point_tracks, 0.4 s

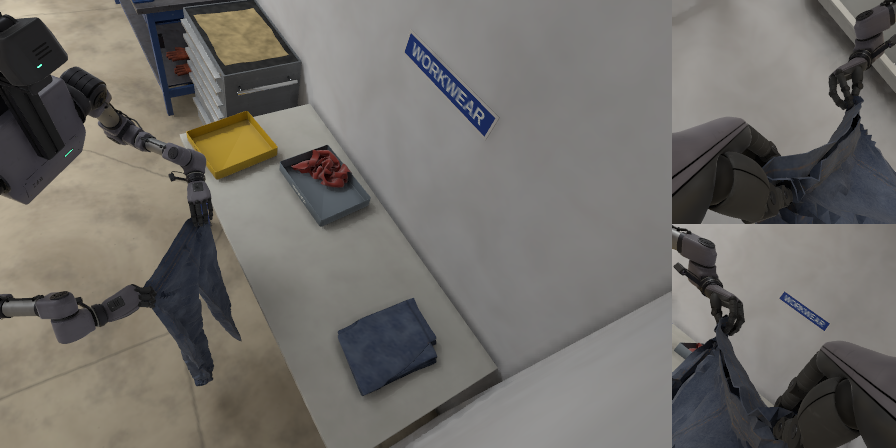R -582 224 1291, 34 16 93, 70 -70 -14, 0, tips 11 43 123, 21 50 126, 5 57 124, -11 49 122, -29 50 109. L -486 -9 1470, 5 94 33, -31 -30 90, 0, tips 12 -50 122, 22 -64 125, 5 -64 126, -12 -57 121, -30 -58 109. Base. Camera 2415, 16 -56 -81
0: (114.4, 295.3, 1.180)
1: (144.6, 297.6, 1.293)
2: (148.7, 293.2, 1.290)
3: (0.011, 0.043, 0.123)
4: (0.021, 0.050, 0.126)
5: (0.005, 0.057, 0.124)
6: (-0.011, 0.049, 0.122)
7: (-0.029, 0.050, 0.109)
10: (191.3, 187.3, 1.430)
11: (196.8, 219.6, 1.479)
12: (196.9, 221.2, 1.461)
13: (0.012, -0.050, 0.122)
14: (0.022, -0.064, 0.125)
15: (0.005, -0.064, 0.126)
16: (-0.012, -0.057, 0.121)
17: (-0.030, -0.058, 0.109)
base: (0.000, 0.000, 0.000)

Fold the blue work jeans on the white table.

0: (113.9, 295.7, 1.179)
1: (144.2, 298.2, 1.291)
2: (148.4, 293.8, 1.289)
3: (0.020, 0.074, 0.105)
4: (0.019, 0.028, 0.115)
5: (0.005, 0.052, 0.121)
7: (-0.028, 0.050, 0.109)
10: (191.4, 187.3, 1.430)
11: (196.9, 219.6, 1.479)
12: (197.0, 221.3, 1.461)
13: (0.020, -0.078, 0.105)
14: (0.020, -0.043, 0.118)
15: (0.005, -0.052, 0.121)
base: (0.008, -0.048, 0.092)
